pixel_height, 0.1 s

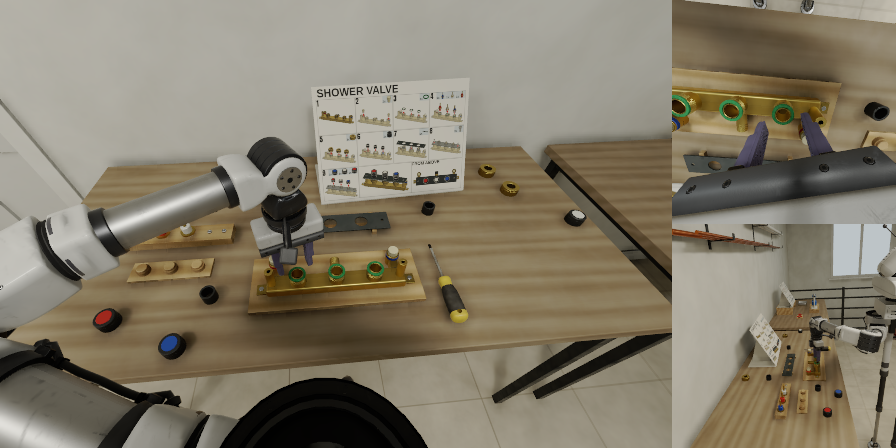R -80 460 327, 0 100 0, -92 0 -39, 46. Base. Head -6 47. Camera 562, 0 73 68, 100 0 0

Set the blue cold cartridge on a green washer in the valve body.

R280249132500499500500 B500500500
